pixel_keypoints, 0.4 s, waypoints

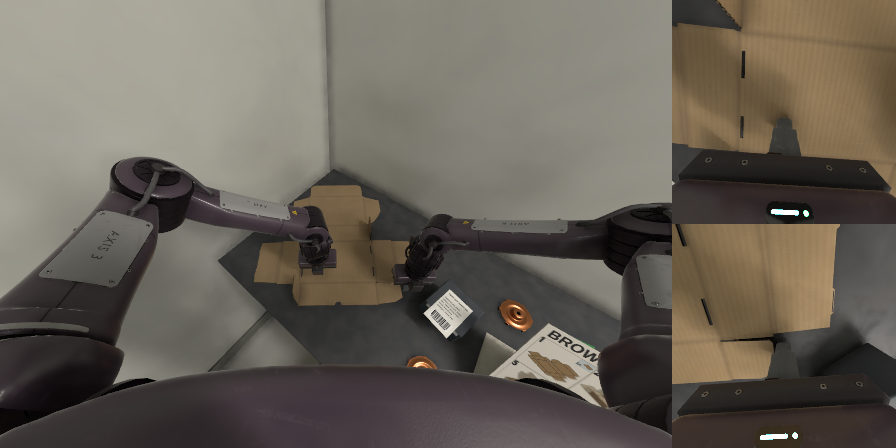R 222 202 721, 0 60 80, 100 -1 1, 0. L -55 149 759, -1 46 89, 100 -2 2, 0. Base. Head 0 53. Camera 712, 0 -60 -80

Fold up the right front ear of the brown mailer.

R581564482561589481568590484 L481549504486566503480566503 B500500500
